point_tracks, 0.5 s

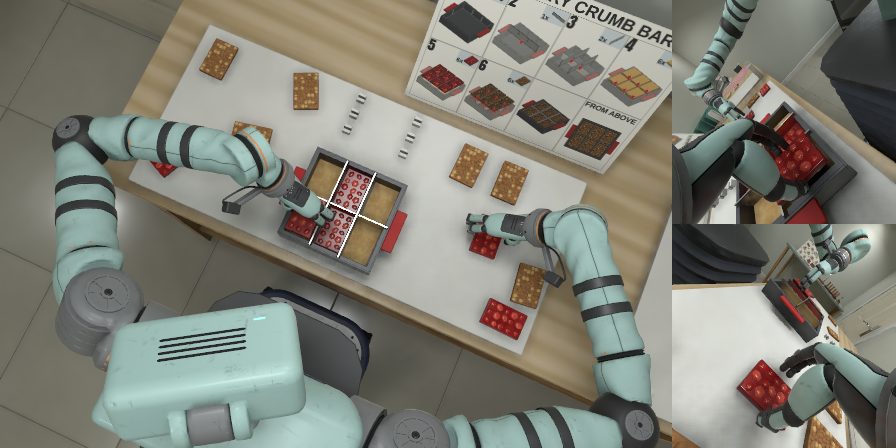R 288 21 1090, 0 18 98, -93 -36 6, 57, tips 12 4 104, 18 74 106, 4 74 105. L -55 -19 1059, -1 19 98, -91 -41 7, 45, tips 13 -11 104, 18 -69 105, 3 -69 105. Base. Camera 1112, 0 -18 -98
0: (507.9, 222.3, 0.972)
1: (508.6, 241.5, 1.088)
2: (469.6, 226.6, 1.093)
3: (0.012, 0.004, 0.104)
4: (0.018, 0.074, 0.106)
5: (0.004, 0.074, 0.105)
10: (301.3, 197.1, 0.941)
11: (288.2, 205.5, 1.061)
12: (320.9, 220.0, 1.056)
13: (0.013, -0.011, 0.104)
14: (0.018, -0.069, 0.105)
15: (0.003, -0.069, 0.105)
base: (0.000, 0.000, 0.000)

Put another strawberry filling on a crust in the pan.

0: (506.5, 223.2, 0.980)
1: (507.3, 242.1, 1.096)
2: (468.7, 227.3, 1.101)
4: (0.018, 0.073, 0.106)
10: (301.7, 197.6, 0.945)
11: (292.5, 207.8, 1.064)
12: (317.6, 219.1, 1.060)
13: (0.014, -0.025, 0.102)
14: (0.017, -0.059, 0.104)
15: (0.003, -0.064, 0.104)
